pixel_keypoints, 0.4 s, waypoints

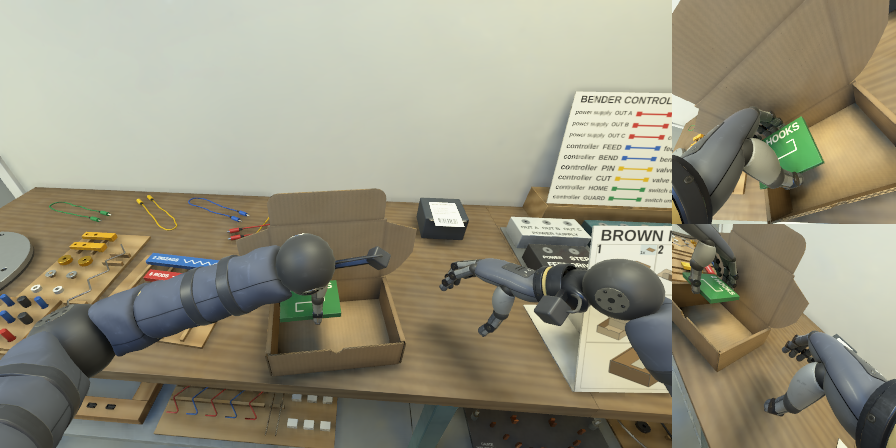R 232 147 548, -28 71 65, -46 -69 56, 80, tips 15 -1 124, 21 94 126, 4 94 125, -12 94 121, -28 94 107. L -41 139 577, 0 79 61, 18 60 -78, 75, tips 15 -2 125, 21 -92 126, 4 -93 125, -12 -94 122, -28 -90 109. Base. Camera 1456, 0 -79 -61

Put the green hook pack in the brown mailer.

R670558500648659497608585503t500500500i500500500r499500500l500501500 L474559536480650544475600520t499483500i500509501m500506500r500502500l500500500 B500500500
